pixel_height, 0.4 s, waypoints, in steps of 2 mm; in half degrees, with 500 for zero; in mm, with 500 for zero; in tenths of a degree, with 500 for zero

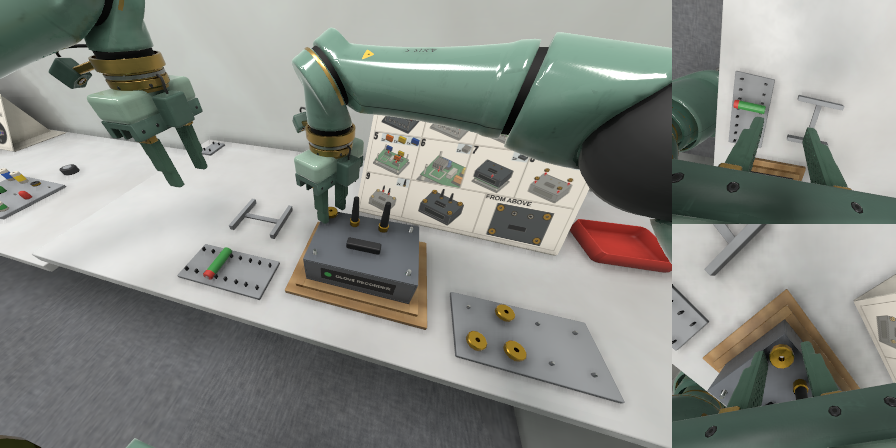R -8 274 316, 0 100 0, 65 0 76, 38. L -242 194 321, 0 100 0, 27 0 96, 45. Base. Camera 1186, 0 70 71, 100 0 0

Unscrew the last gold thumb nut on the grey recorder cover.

R330209456500501500495 L186169496 B500500500
